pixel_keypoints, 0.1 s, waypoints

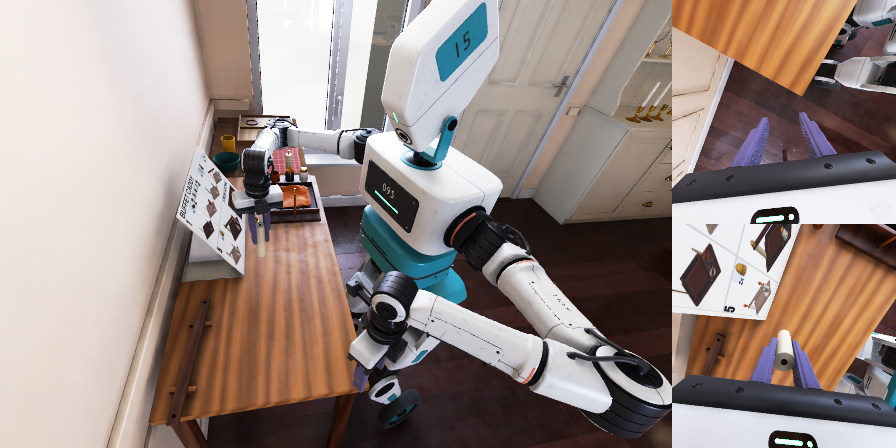R -228 41 969, -10 77 63, 90 -20 39, 25. L 69 310 670, -9 76 64, 68 -43 60, 55. Base. Camera 837, 9 -76 -64

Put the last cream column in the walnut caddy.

R437426574436475574441473563 L543675500544702500522740499 B500500500
